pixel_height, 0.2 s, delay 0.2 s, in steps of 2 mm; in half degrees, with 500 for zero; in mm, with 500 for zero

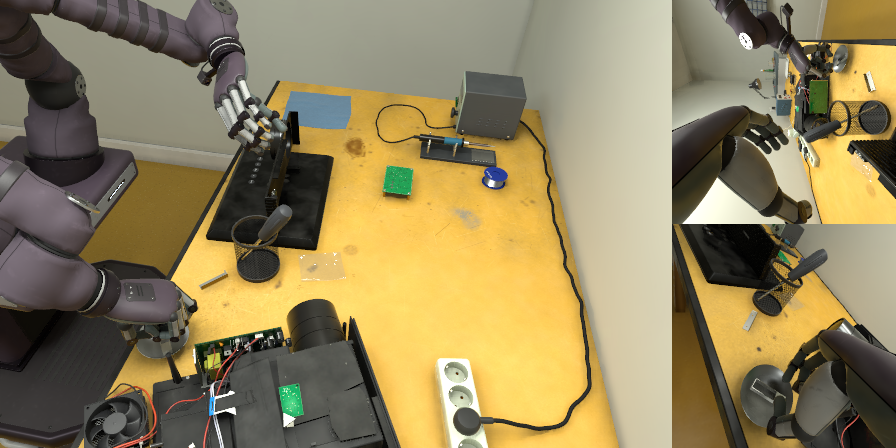R -258 682 455, 0 100 1, 90 0 44, 8, tips 16 25 122, 16 60 123, 7 35 79, -9 32 70, -22 31 62. L -100 487 738, 71 62 -34, 29 17 94, 79, tips 15 5 140, 21 -89 141, 4 -89 141, -12 -90 136, -28 -92 121. Camera 1493, 2 69 73, 100 -3 0

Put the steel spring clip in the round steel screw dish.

R134310440500500500526t499481509i499523515m500500500r500500500l500501500 L269135503500500500501m500500500r500500500l500500500
